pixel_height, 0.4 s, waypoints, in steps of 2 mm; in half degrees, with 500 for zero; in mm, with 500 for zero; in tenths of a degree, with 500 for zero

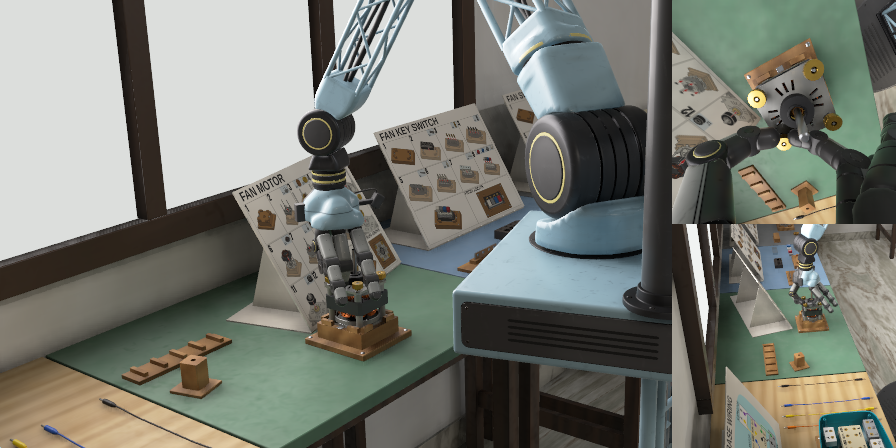R -36 606 1682, -1 100 0, 33 0 -94, 8, tips 0 -17 159, 30 124 157, 0 15 161, -30 124 157. Base. Camera 1524, -2 29 96, 100 6 0

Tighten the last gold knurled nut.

R330282458501528500492t500504497i500498502m500491495r500498502 B500500500
